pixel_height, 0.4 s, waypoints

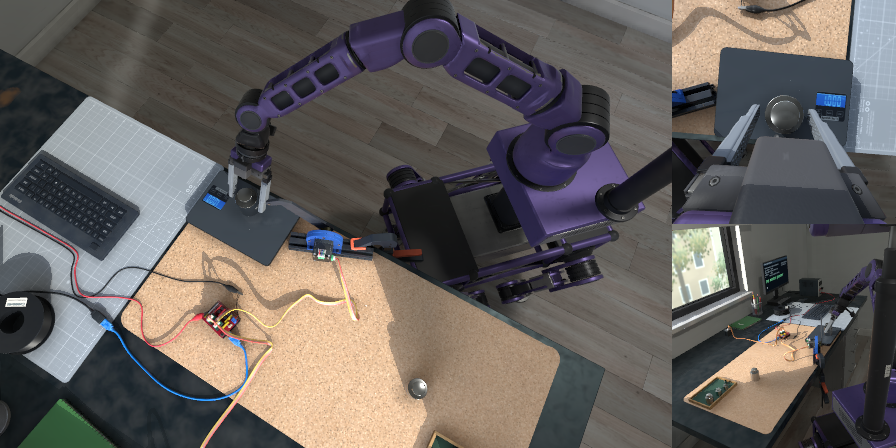R -205 959 428, -20 91 -37, -87 0 49, 70. Camera 1020, 0 93 36, 100 0 0

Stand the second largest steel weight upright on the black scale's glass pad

R235198127
